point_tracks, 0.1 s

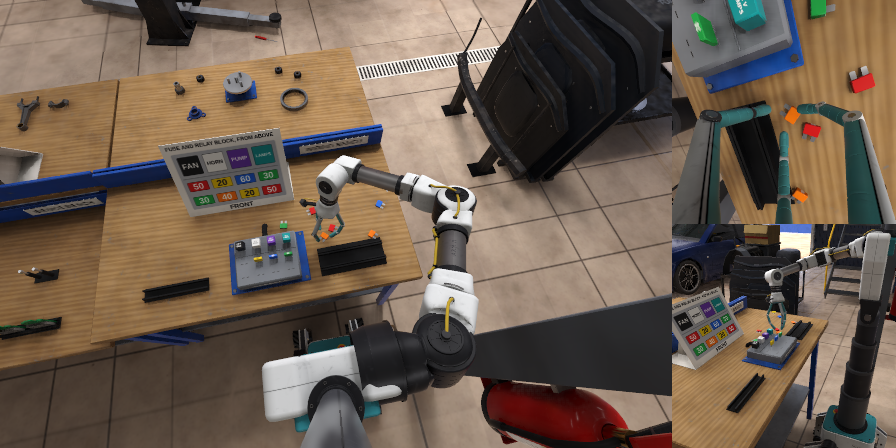R -48 38 1177, -12 58 80, 55 -64 54, 46, tips 0 -29 199, 26 15 199, -26 15 200. Base. Camera 1134, 0 -41 -91
0: (325.2, 213.9, 1.081)
1: (317.1, 239.0, 1.159)
2: (327.1, 227.5, 1.195)
3: (0.000, -0.029, 0.199)
4: (0.026, 0.015, 0.199)
5: (-0.026, 0.015, 0.200)
base: (0.000, 0.000, 0.000)

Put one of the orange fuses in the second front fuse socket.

0: (334.0, 203.6, 1.110)
1: (319.5, 233.0, 1.147)
2: (328.1, 226.2, 1.201)
3: (0.000, -0.029, 0.200)
5: (-0.026, 0.015, 0.199)
